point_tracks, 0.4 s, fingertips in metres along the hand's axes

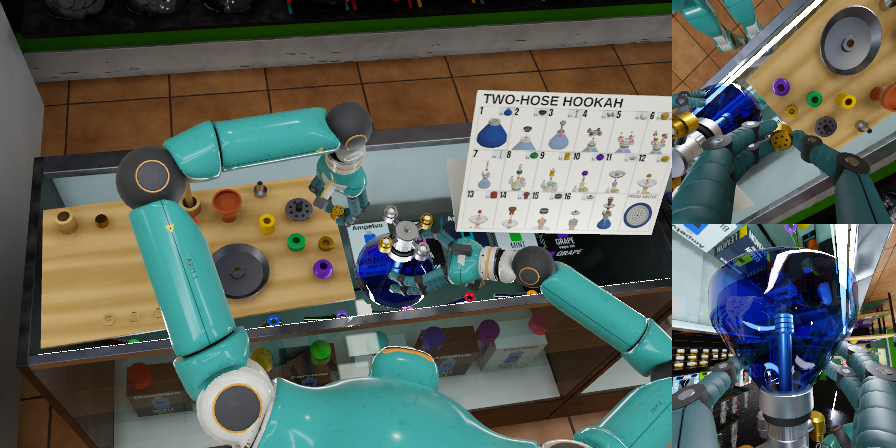R 131 62 1281, -89 -5 45, -31 80 -51, 91, tips 0 -52 146, 12 63 148, -12 49 147. L 1 -24 1222, -8 52 85, -85 -48 22, 13, tips 0 15 145, 12 -15 146, -12 -16 146. Base. Camera 1190, 7 -53 -84
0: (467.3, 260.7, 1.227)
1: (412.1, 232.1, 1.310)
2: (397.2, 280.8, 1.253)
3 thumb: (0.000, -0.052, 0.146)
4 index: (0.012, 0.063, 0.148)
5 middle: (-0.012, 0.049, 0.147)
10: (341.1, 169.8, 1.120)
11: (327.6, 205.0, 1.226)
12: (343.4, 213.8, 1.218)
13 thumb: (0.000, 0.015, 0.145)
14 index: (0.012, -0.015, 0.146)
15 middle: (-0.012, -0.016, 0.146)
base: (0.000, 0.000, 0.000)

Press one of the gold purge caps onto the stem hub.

0: (465.6, 262.3, 1.233)
1: (409.8, 237.5, 1.313)
2: (397.2, 279.6, 1.264)
3 thumb: (0.000, -0.035, 0.146)
4 index: (0.012, 0.048, 0.150)
5 middle: (-0.012, 0.035, 0.147)
10: (387.7, 183.2, 1.068)
11: (373.6, 220.5, 1.173)
12: (383.1, 226.9, 1.167)
13 thumb: (0.000, 0.000, 0.138)
14 index: (0.012, -0.003, 0.142)
15 middle: (-0.012, -0.004, 0.142)
